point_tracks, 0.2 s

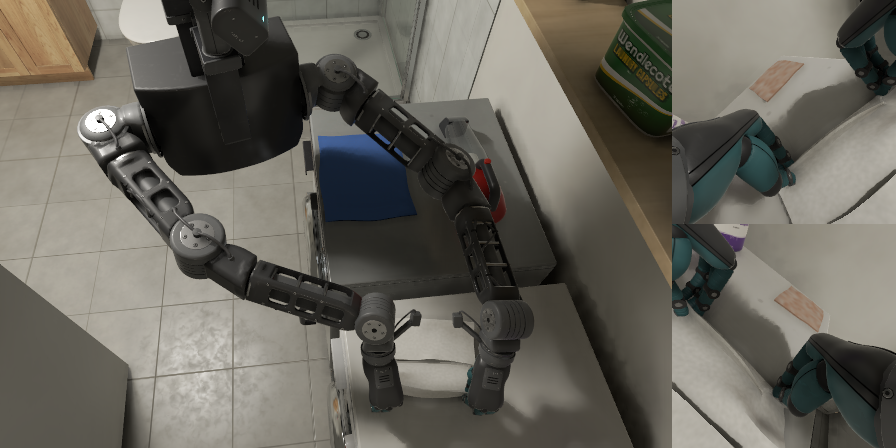R 104 356 972, -1 49 87, 18 86 -49, 0, tips 13 44 120, 21 43 123, 5 44 123, -12 47 121. L 276 360 970, -1 51 86, 17 -85 50, 1, tips 15 -32 124, 21 -48 125, 4 -47 125, -13 -47 122. Base. Camera 1873, 1 -54 -84
0: (391.5, 382.2, 0.867)
1: (383.7, 388.7, 0.976)
2: (385.9, 398.6, 0.967)
3: (0.013, 0.044, 0.120)
4: (0.021, 0.043, 0.123)
5: (0.005, 0.044, 0.123)
6: (-0.012, 0.047, 0.121)
10: (484.5, 384.0, 0.866)
11: (467.9, 390.8, 0.975)
12: (467.6, 401.1, 0.965)
13: (0.015, -0.032, 0.124)
14: (0.021, -0.048, 0.125)
15: (0.004, -0.047, 0.125)
16: (-0.013, -0.047, 0.122)
base: (0.000, 0.000, 0.000)

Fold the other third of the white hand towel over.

0: (390.9, 382.0, 0.869)
1: (383.1, 388.4, 0.978)
2: (385.3, 398.3, 0.969)
3: (0.020, 0.074, 0.102)
4: (0.018, 0.023, 0.111)
5: (0.005, 0.034, 0.117)
10: (483.0, 383.9, 0.872)
11: (466.5, 390.7, 0.980)
12: (466.2, 400.6, 0.971)
13: (0.021, -0.076, 0.100)
14: (0.018, -0.022, 0.110)
15: (0.005, -0.033, 0.117)
16: (-0.013, -0.047, 0.121)
